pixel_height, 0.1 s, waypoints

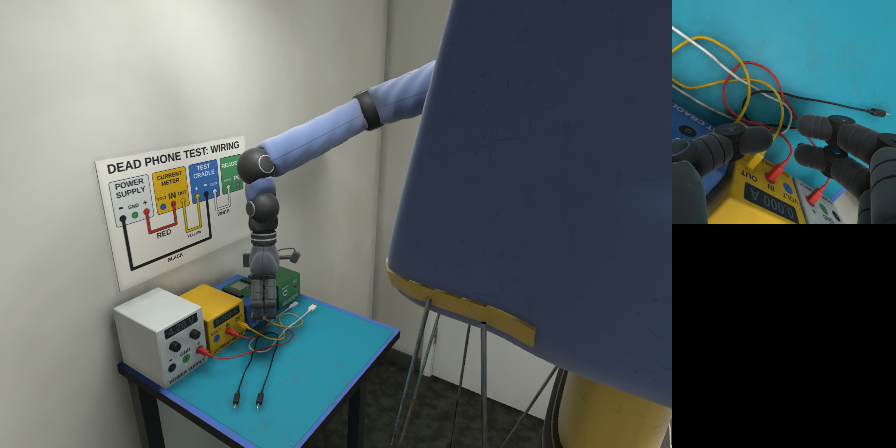R -163 568 869, 1 98 -18, 11 -18 -98, 20, tips 0 -22 159, 15 21 160, -15 21 160. Camera 660, 0 35 94, 100 -1 0

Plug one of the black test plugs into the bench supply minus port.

R262322092503466501501t500500500i500500500m500500500
